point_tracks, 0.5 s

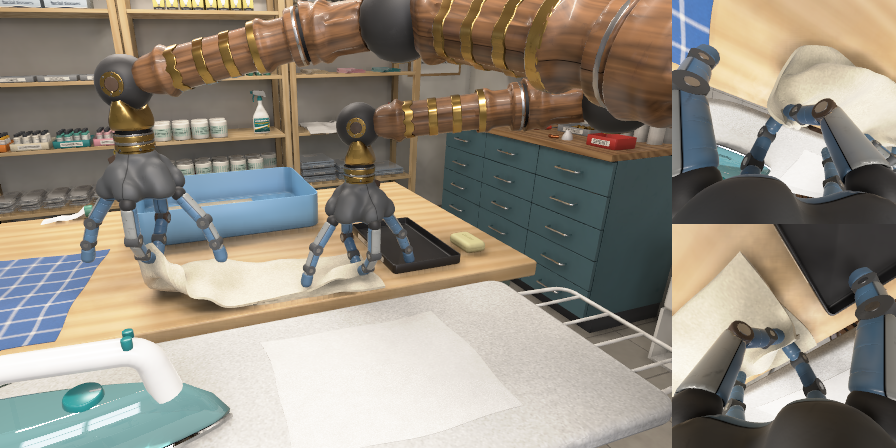R 49 88 906, 3 95 32, 42 28 -86, 2, tips 0 -13 174, 116 0 177, 0 9 172, -116 0 177. L -312 53 774, 2 94 35, 3 -35 94, 0, tips 0 12 176, 115 0 177, 5 -8 173, -115 0 177. Camera 424, -2 -94 -35
0: (358.7, 209.9, 0.867)
1: (356.9, 265.0, 0.915)
2: (362.0, 268.9, 0.896)
3: (0.000, -0.013, 0.174)
4: (0.116, 0.000, 0.177)
5: (0.000, 0.009, 0.172)
6: (-0.116, 0.000, 0.177)
10: (141.6, 186.2, 0.732)
11: (155.6, 251.2, 0.783)
12: (150.8, 256.0, 0.764)
13: (0.000, 0.012, 0.176)
14: (0.115, 0.000, 0.177)
15: (0.005, -0.008, 0.173)
16: (-0.115, 0.000, 0.177)

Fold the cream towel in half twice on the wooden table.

0: (358.5, 186.7, 0.866)
1: (356.7, 242.9, 0.914)
2: (361.0, 246.3, 0.897)
3: (0.000, 0.001, 0.165)
5: (0.000, -0.009, 0.160)
6: (-0.115, 0.000, 0.177)
10: (126.4, 168.7, 0.724)
11: (141.0, 235.5, 0.775)
12: (136.8, 240.0, 0.757)
13: (0.000, -0.004, 0.166)
15: (0.000, 0.012, 0.159)
16: (-0.116, 0.000, 0.177)
